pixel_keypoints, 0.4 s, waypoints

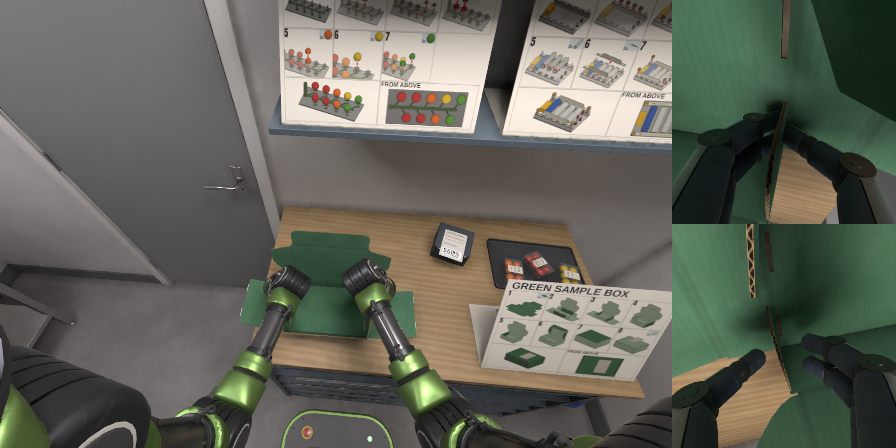R 101 217 935, -13 34 93, -98 -17 -8, 33, tips 0 -26 145, 12 24 146, -12 24 146. L -144 228 986, 17 35 92, -98 -1 18, 0, tips 0 5 141, 12 -8 147, -12 -8 146. Base. Head 5 53. Camera 1832, 0 -60 -80

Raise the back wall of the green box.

R555590457542612454524586453t500489500i500512500m500511500 L443594506451603506460604504t500483491i500520490m500521490 B500500500
